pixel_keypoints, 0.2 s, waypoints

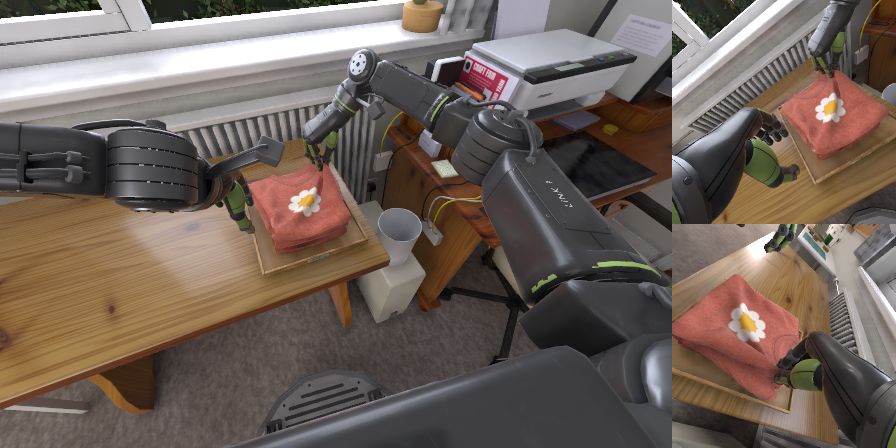R -33 -150 642, -1 62 79, -96 21 -18, 0, tips 15 40 126, 22 55 127, 2 51 127, -13 47 122, -28 49 109. L -156 -18 453, 12 58 81, 29 76 -58, 47, tips 15 -16 124, 21 -77 125, 4 -78 125, -13 -78 122, -28 -79 109. Base. Head -14 52. Camera 509, 0 -62 -79

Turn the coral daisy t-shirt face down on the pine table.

R485333476493402480481405478t506550471i496471486m504485492r500501500l500500500 L376404500413503504409464497t500500500i500500500m500499500l500500500 B500500500
